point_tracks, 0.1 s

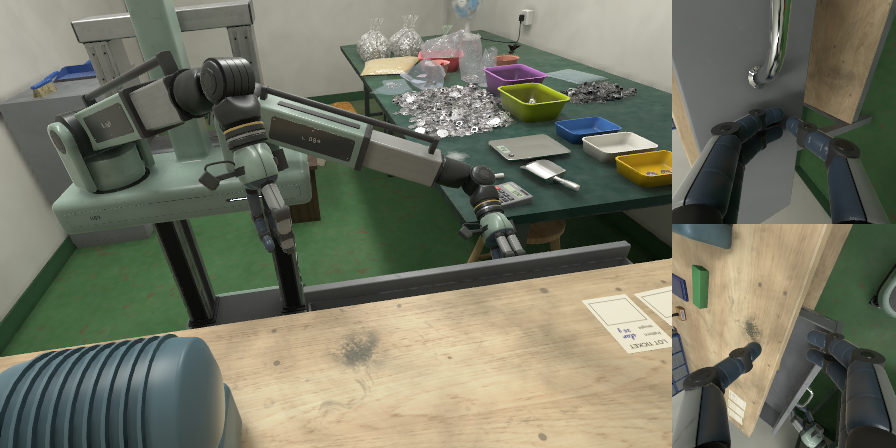R -84 26 612, 29 95 15, -39 -3 92, 50, tips 0 -34 146, 12 33 147, -12 33 147. L 369 115 839, 14 88 -45, 1 45 89, 3, tips 0 11 145, 12 -9 146, -12 -8 146. Camera 1369, -9 -83 -55
0: (254.5, 163.7, 0.594)
1: (285.9, 241.8, 0.580)
2: (273.9, 238.7, 0.644)
3: (0.000, -0.034, 0.146)
4: (0.012, 0.033, 0.147)
5: (-0.012, 0.033, 0.147)
10: (493.9, 227.1, 0.892)
11: (510.2, 280.0, 0.849)
12: (514.3, 276.5, 0.829)
13: (0.000, 0.011, 0.145)
14: (0.012, -0.009, 0.146)
15: (-0.012, -0.008, 0.146)

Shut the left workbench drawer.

0: (254.3, 163.7, 0.594)
1: (285.7, 241.9, 0.580)
2: (273.7, 238.7, 0.645)
10: (504.6, 242.0, 0.851)
11: (522.7, 298.4, 0.806)
12: (528.4, 293.8, 0.781)
13: (0.000, 0.011, 0.146)
14: (0.012, -0.014, 0.148)
15: (-0.012, -0.014, 0.148)
